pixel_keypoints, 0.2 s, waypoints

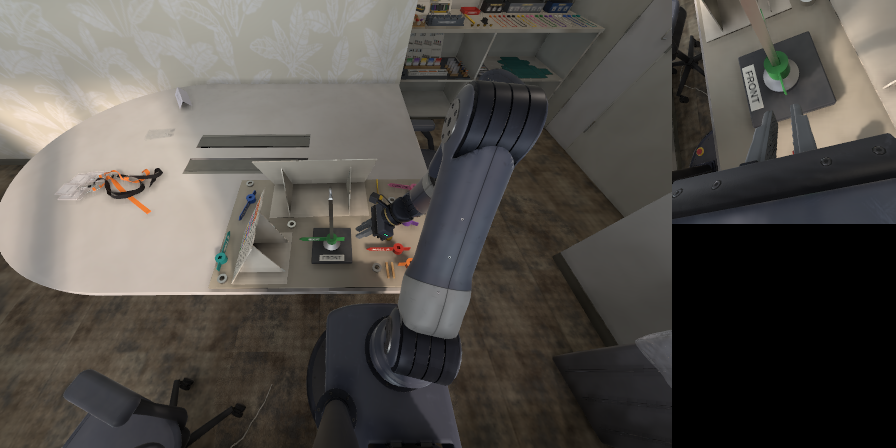R 82 28 771, -65 40 65, 4 -83 55, 18. Base. Head 0 56. Camera 778, 0 -56 -83

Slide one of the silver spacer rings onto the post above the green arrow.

R566498471535525475536507483 B500500500
